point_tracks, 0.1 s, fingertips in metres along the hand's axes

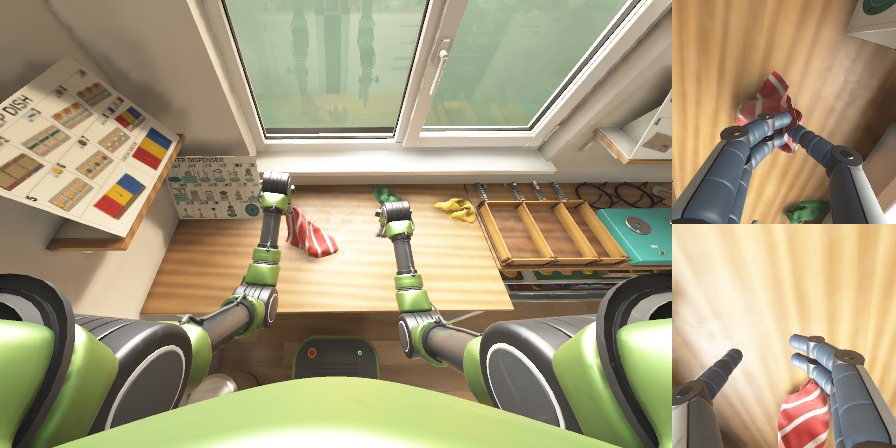R 185 27 933, -7 54 84, -14 83 -54, 53, tips 0 -55 145, 12 14 147, -12 14 147. L -188 -52 896, 0 56 83, -17 -82 55, 0, tips 0 11 145, 12 -1 145, -12 0 146. Base. Head 0 58. Camera 1708, 0 -53 -85
0: (387.1, 213.0, 0.832)
1: (379.8, 222.3, 0.953)
2: (379.2, 237.1, 0.914)
3 thumb: (0.000, -0.055, 0.145)
4 index: (0.012, 0.014, 0.147)
5 middle: (-0.012, 0.014, 0.147)
10: (281.9, 189.6, 0.797)
11: (287.8, 208.1, 0.902)
12: (288.1, 212.0, 0.891)
13 thumb: (0.000, 0.011, 0.145)
14 index: (0.012, -0.001, 0.145)
15 middle: (-0.012, 0.000, 0.146)
base: (0.000, 0.000, 0.000)
head: (-0.001, 1.013)

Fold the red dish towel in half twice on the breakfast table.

0: (387.1, 213.0, 0.832)
1: (379.8, 222.3, 0.953)
2: (379.1, 237.1, 0.913)
4 index: (0.012, 0.015, 0.147)
5 middle: (-0.012, 0.015, 0.147)
10: (289.8, 181.8, 0.781)
11: (295.2, 201.7, 0.886)
12: (295.2, 205.6, 0.874)
13 thumb: (0.000, -0.016, 0.128)
14 index: (0.012, 0.020, 0.134)
15 middle: (-0.012, 0.023, 0.133)
